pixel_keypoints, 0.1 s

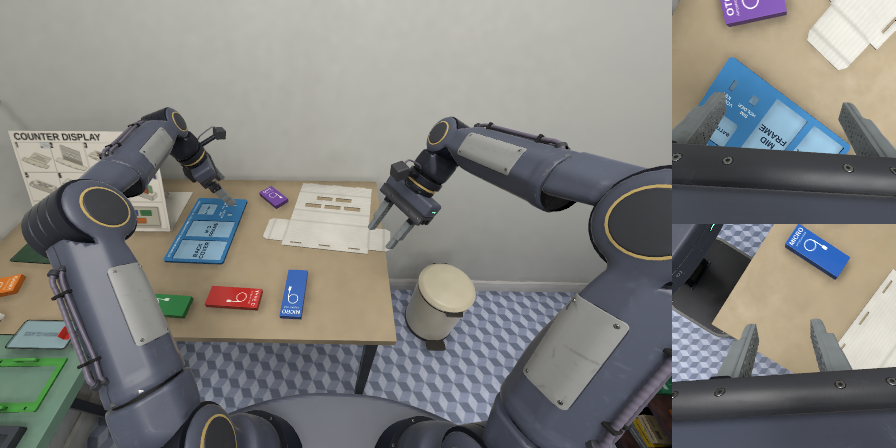R 100 21 593, -48 75 46, -56 -66 50, 50. L -318 -101 789, 25 49 83, 49 68 -55, 110. Base. Head 2 47. Camera 1466, 0 -68 -73

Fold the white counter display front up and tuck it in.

R581445531553525519535492525 L369400499399468492392424499 B500500500
